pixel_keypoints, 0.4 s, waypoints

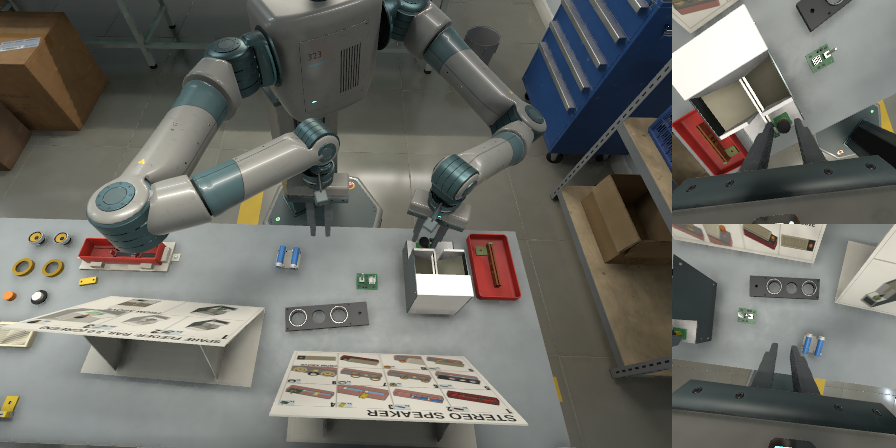R -38 14 856, 0 65 76, -100 -2 2, 24. L 230 40 911, -1 51 86, -92 -33 19, 39. Base. Camera 919, 0 -51 -86

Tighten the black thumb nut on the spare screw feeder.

R482455500492507500477507500 L599485500578517499597527501 B500500500
